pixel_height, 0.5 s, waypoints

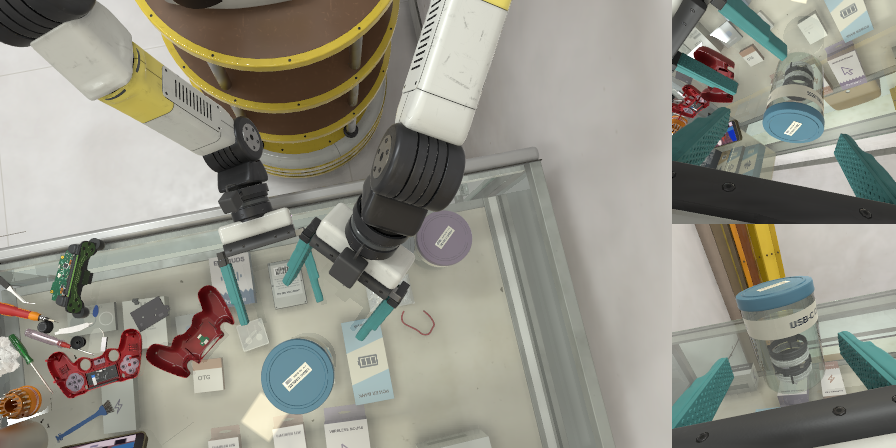R -95 875 15, 29 17 -94, -96 0 -29, 110. L -17 743 17, -35 80 -48, 80 -1 -60, 110. Camera 974, -1 99 16, 100 1 0

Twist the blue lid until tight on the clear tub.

R278299104500500500500 L330293237501500500500
